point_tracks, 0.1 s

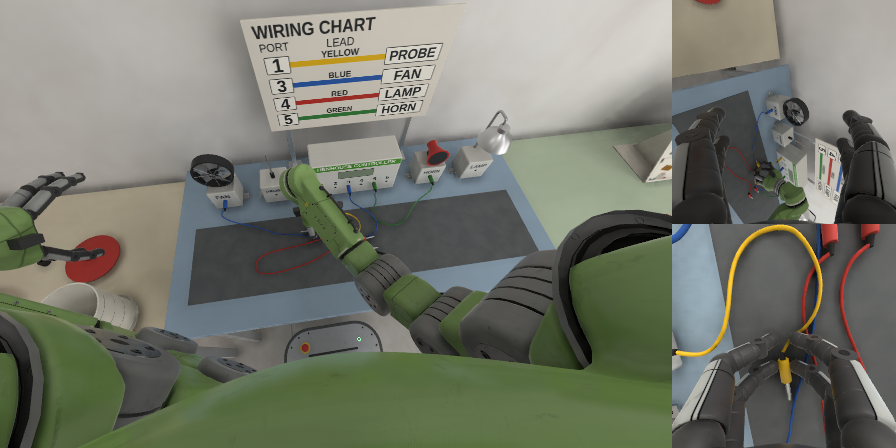R -50 12 843, 15 44 88, 8 89 -46, 11, tips 18 -13 147, 18 14 147, -18 14 147, -18 -15 146. L -488 -13 485, 1 -31 95, 4 -95 -31, 126, tips 18 74 147, 18 -74 147, -18 -74 147, -18 74 147. Base. Head -9 63. Camera 775, 0 -45 -89
0: (311.1, 208.6, 0.737)
1: (319.5, 222.4, 0.850)
2: (320.0, 230.8, 0.836)
3: (0.018, -0.013, 0.147)
4: (0.018, 0.014, 0.147)
5: (-0.018, 0.014, 0.147)
6: (-0.018, -0.015, 0.146)
10: (-3.3, 239.7, 0.371)
11: (65.6, 177.0, 0.462)
12: (86.6, 251.4, 0.507)
13: (0.018, 0.074, 0.147)
14: (0.018, -0.074, 0.147)
15: (-0.018, -0.074, 0.147)
16: (-0.018, 0.074, 0.147)
base: (0.000, 0.000, 0.000)
head: (-0.149, 1.099)

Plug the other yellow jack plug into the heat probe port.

0: (311.1, 208.7, 0.738)
1: (319.6, 223.8, 0.849)
2: (320.0, 229.6, 0.839)
3: (0.018, -0.008, 0.147)
4: (0.018, 0.008, 0.147)
5: (-0.018, 0.010, 0.147)
6: (-0.018, -0.011, 0.146)
10: (-3.4, 239.6, 0.371)
11: (65.6, 177.0, 0.462)
12: (86.7, 251.4, 0.507)
